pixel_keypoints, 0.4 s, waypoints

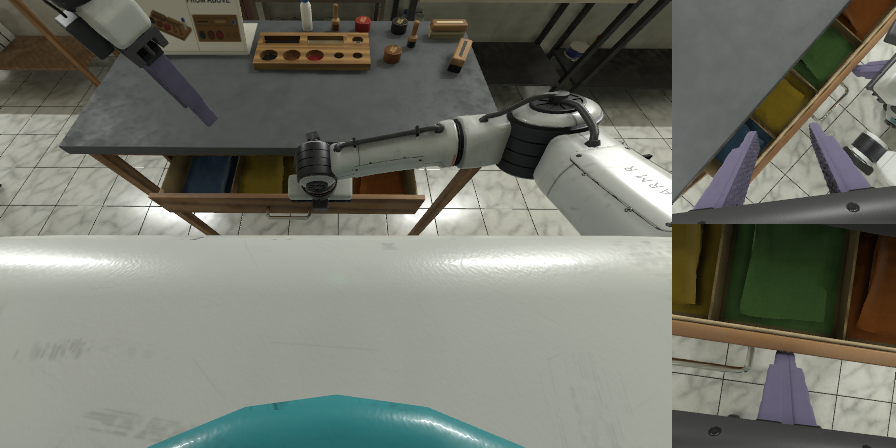R -32 -50 612, 0 16 99, 100 0 0, 0. L -248 -207 397, 13 26 96, 76 59 -27, 60. Base. Head 0 66. Camera 1255, 0 -41 -91

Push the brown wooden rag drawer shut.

R486423553483439545493439545 L291216500 B500500500
